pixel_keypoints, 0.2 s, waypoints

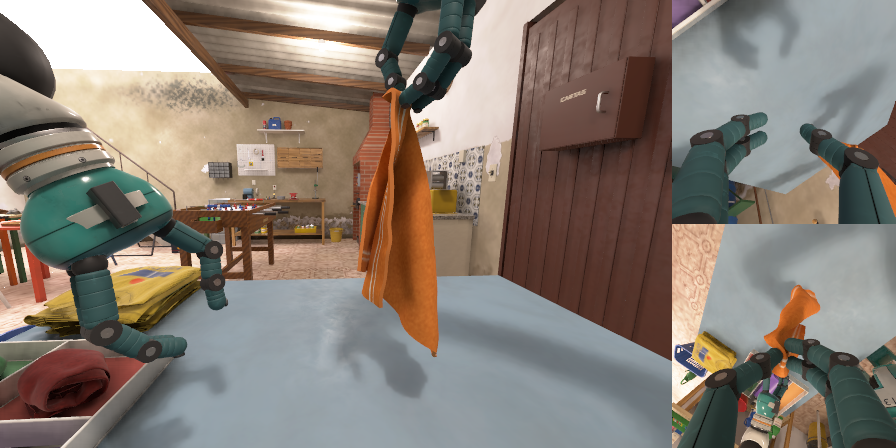R 80 -144 270, -19 93 30, 61 35 -71, 1, tips 0 -10 143, 12 9 145, -12 8 145. L -141 91 235, 41 85 34, 43 -51 75, 35, tips 0 26 146, 12 -26 147, -12 -26 146. Base. Head -3 9. Camera 275, 0 -99 -15

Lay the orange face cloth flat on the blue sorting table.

R607124505566309499575306501t500507498i500494498m500495498 L261498473385610489352676476t500500500i500501500m500501501 B500500500 E499500
